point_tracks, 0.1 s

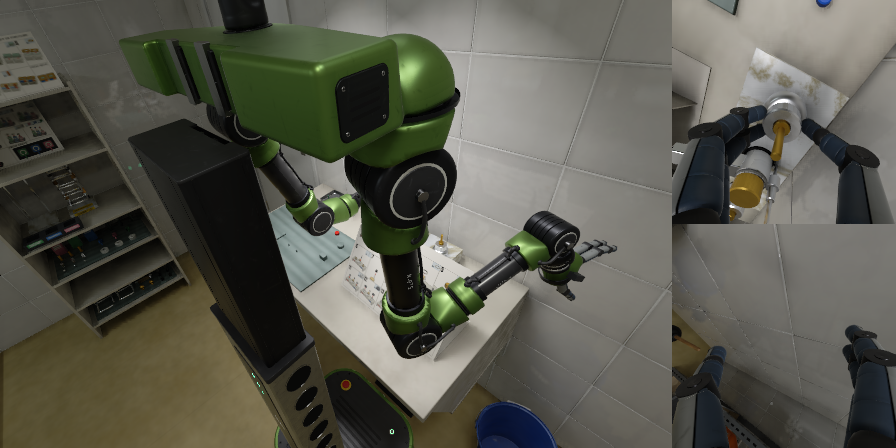R 611 116 782, 88 16 45, 33 -88 -34, 126, tips 0 -75 146, 12 74 147, -12 74 147. L 253 -14 1327, 8 83 55, 46 -52 71, 36, tips 0 27 145, 12 -27 146, -12 -26 147. Base. Camera 939, -12 -78 -61
0: (558.4, 266.2, 0.728)
1: (569.1, 295.1, 0.807)
2: (604.8, 245.1, 0.757)
3: (0.000, -0.075, 0.146)
4: (0.012, 0.074, 0.147)
5: (-0.012, 0.074, 0.147)
10: (397.1, 194.1, 1.261)
11: (398.5, 216.1, 1.347)
12: (394.1, 223.2, 1.307)
13: (0.000, 0.027, 0.145)
14: (0.012, -0.027, 0.146)
15: (-0.012, -0.026, 0.147)
base: (0.000, 0.000, 0.000)

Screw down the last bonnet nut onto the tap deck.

0: (558.3, 266.2, 0.728)
1: (569.1, 295.1, 0.807)
2: (604.7, 245.1, 0.757)
10: (395.5, 193.9, 1.263)
11: (395.5, 215.5, 1.353)
12: (396.7, 223.6, 1.302)
13: (0.000, 0.031, 0.145)
14: (0.012, -0.030, 0.146)
15: (-0.012, -0.029, 0.147)
